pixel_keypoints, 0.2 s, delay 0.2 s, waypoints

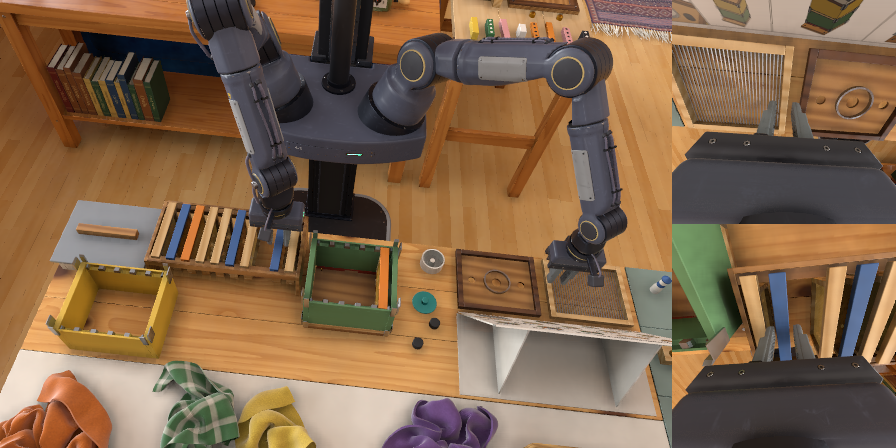R -131 34 1205, -6 57 82, -99 -11 0, 26. L 520 127 1245, -6 57 82, -99 -11 1, 21. Camera 1122, 6 -57 -82

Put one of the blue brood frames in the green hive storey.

R440475503448523503436521502 L742539500708577500730580500
